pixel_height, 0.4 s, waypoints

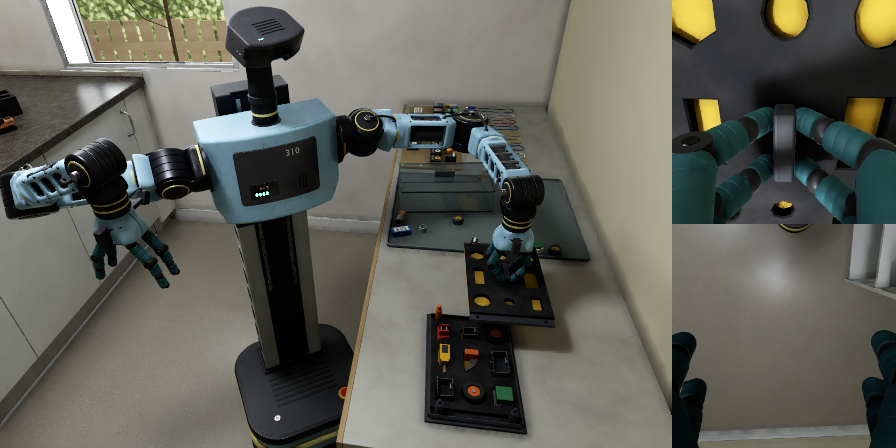R -398 562 673, 0 100 0, 97 0 -24, 112, tips 19 -66 131, 19 66 131, -19 66 131, -19 -66 131. L 358 757 848, 0 100 0, 99 0 -16, 7, tips 19 12 130, 19 -11 131, -19 -12 130, -19 12 130. Base. Camera 881, -3 58 82, 100 5 0

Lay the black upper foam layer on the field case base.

R135270319500500500500t500500500i500500500m500500500r500500500 L481317124500499500493t500480489i500532480m500531480r500469480 B500500500
